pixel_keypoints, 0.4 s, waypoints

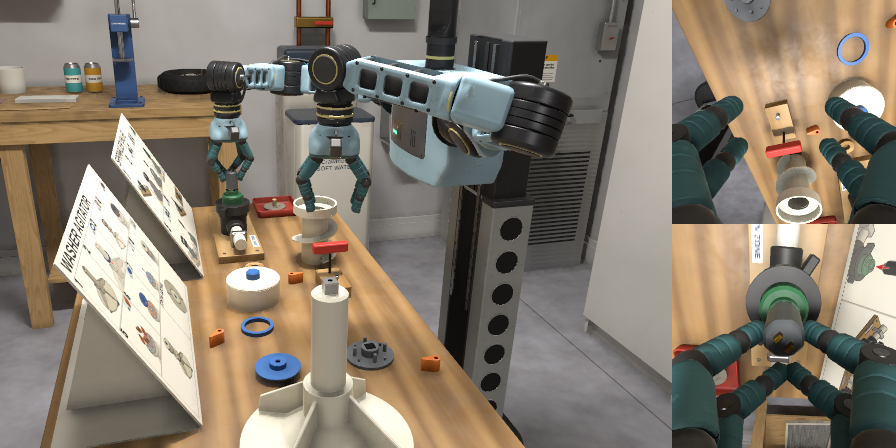R -247 -118 1409, -2 93 37, -94 11 -33, 22, tips 19 -19 131, 19 19 130, -19 8 129, -19 -3 129. L -5 -39 1024, -2 93 37, -100 -1 -3, 59, tips 19 38 131, 19 -38 131, -19 -38 131, -19 38 131. Base. Camera 568, 2 -93 -37

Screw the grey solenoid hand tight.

R395346501403423496391422506t500512496i500482493m500485493r500515492 L498360500472464500521465500t500500500i500500500m500500500r500500500 B500500500
